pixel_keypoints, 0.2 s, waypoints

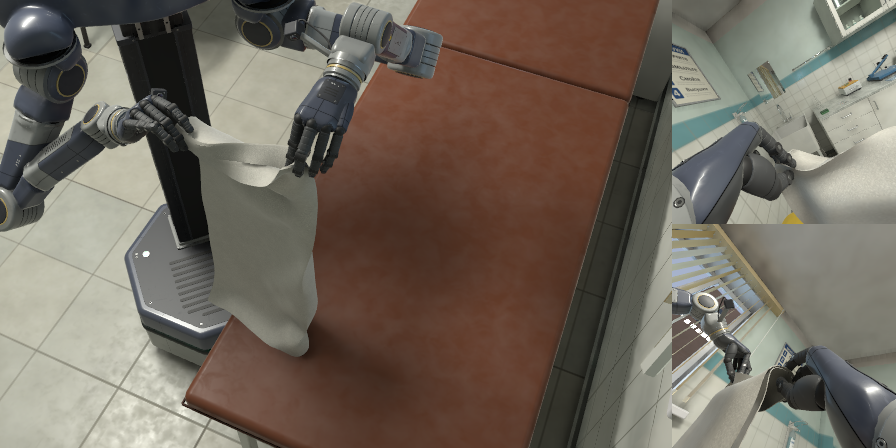R -244 -137 1183, 78 55 -30, 6 -54 -84, 0, tips 22 57 118, 21 73 125, 5 42 123, -12 53 121, -28 103 103. L -60 -92 1108, -32 86 40, 24 -34 91, 5, tips 14 -36 123, 24 -47 125, 4 -64 124, -13 -48 122, -27 -49 109. Camera 2073, 0 -57 -82

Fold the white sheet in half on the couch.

R309317513362377517361365517t495498501i500497499m500501500r500500500l500500500 L494299515472403516469409520t503487496i496511495m500500500r500500500l499499500
